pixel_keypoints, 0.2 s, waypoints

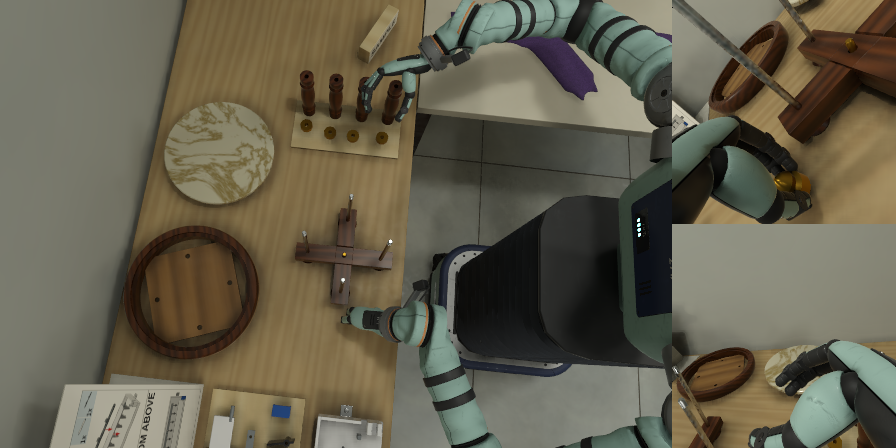R 88 -207 896, -27 90 36, -95 -31 6, 44, tips 13 11 104, 18 67 106, 3 68 105. L 55 197 1022, -2 25 97, 99 11 -1, 20, tips 13 -22 105, 18 -54 105, 4 -55 106. Base. Camera 1841, 2 -25 -97

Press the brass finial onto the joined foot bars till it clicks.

R567230500565338500529322500t500500500i501499500m500499500 L532631459532638464521636464t501486495i500507497m500502498 B500500500
